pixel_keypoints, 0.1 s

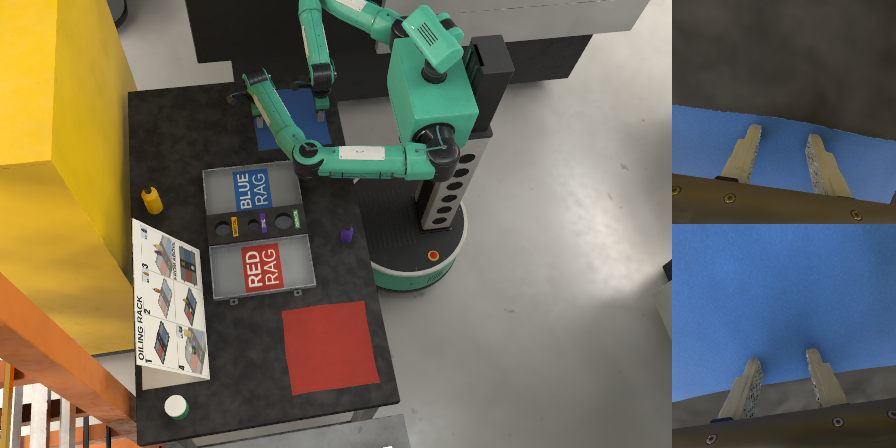R -60 -405 2266, -5 46 89, -15 -88 44, 44. L -277 -379 2239, -6 46 89, -16 -88 45, 44. Base. Camera 1842, 6 -46 -89

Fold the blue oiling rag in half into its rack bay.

R484303502484347501482322503 L421311502422332502424354502 B500500500
